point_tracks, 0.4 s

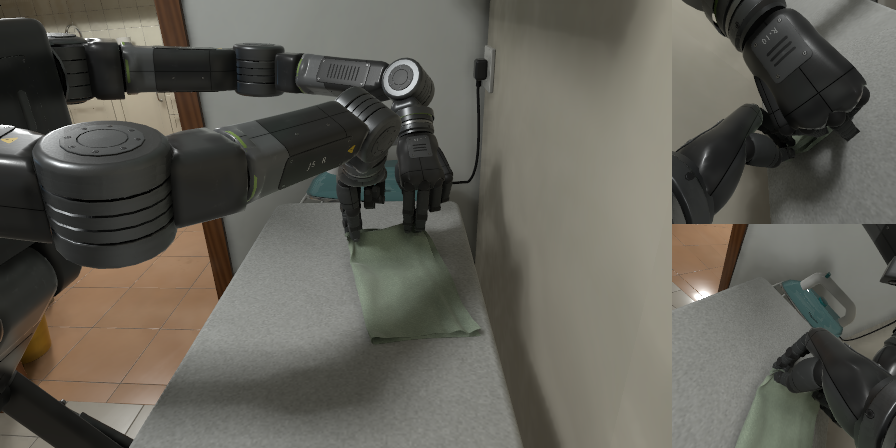R 29 9 753, 8 89 44, -5 -44 90, 0, tips 15 37 125, 24 49 125, 8 50 127, -10 43 56, -22 42 51. L 123 0 748, 8 90 43, -5 -43 90, 0, tips 15 -36 126, 24 -48 125, 7 -48 126, -10 -43 56, -22 -42 51. Camera 1254, -7 -90 -42
0: (347.9, 156.5, 0.700)
1: (353.8, 231.2, 0.744)
2: (352.8, 225.6, 0.762)
3: (0.015, 0.037, 0.125)
4: (0.024, 0.049, 0.125)
5: (0.008, 0.050, 0.127)
6: (-0.010, 0.043, 0.056)
7: (-0.022, 0.042, 0.051)
10: (411.4, 149.8, 0.696)
11: (411.3, 220.2, 0.757)
12: (413.8, 225.6, 0.739)
13: (0.015, -0.036, 0.126)
14: (0.024, -0.048, 0.125)
15: (0.007, -0.048, 0.126)
16: (-0.010, -0.043, 0.056)
17: (-0.022, -0.042, 0.051)

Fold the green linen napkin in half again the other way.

0: (346.4, 141.8, 0.656)
1: (355.2, 219.1, 0.710)
2: (354.0, 212.4, 0.727)
3: (0.018, 0.061, 0.116)
4: (0.021, 0.039, 0.121)
5: (0.005, 0.037, 0.120)
6: (-0.011, 0.042, 0.056)
7: (-0.021, 0.041, 0.052)
10: (415.7, 133.2, 0.651)
11: (416.8, 206.5, 0.719)
12: (419.7, 212.8, 0.701)
13: (0.017, -0.063, 0.115)
14: (0.020, -0.038, 0.120)
15: (0.005, -0.037, 0.120)
16: (-0.010, -0.043, 0.055)
17: (-0.021, -0.042, 0.051)
